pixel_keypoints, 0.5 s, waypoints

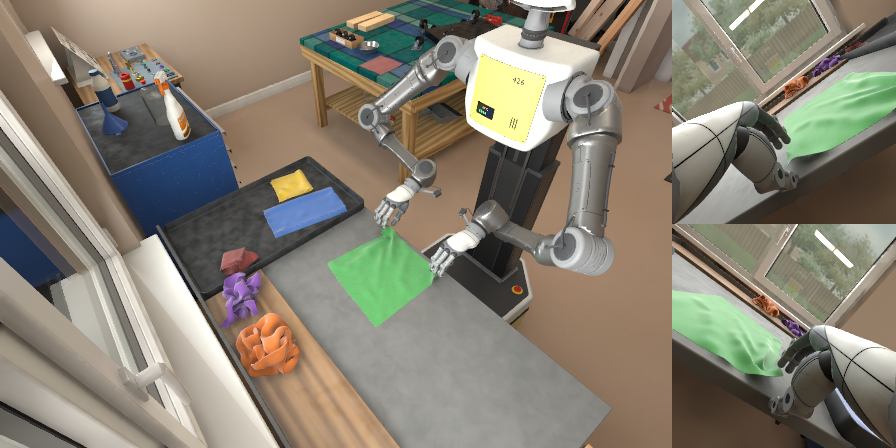R 192 -1 1423, -31 83 46, -74 9 -66, 46, tips 13 16 134, 25 79 135, 7 79 136, -11 79 132. L 338 142 1267, -31 83 46, 74 -10 66, 44, tips 13 -18 134, 25 -79 135, 6 -79 136, -11 -79 131. Base. Camera 1061, -7 -69 -72

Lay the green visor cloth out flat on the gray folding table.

R565447491558489491548491496t501506500i500500500m500500500r500500500 L622513486610555486600560492t501496500i500500500m500499500r500500500 B500500500
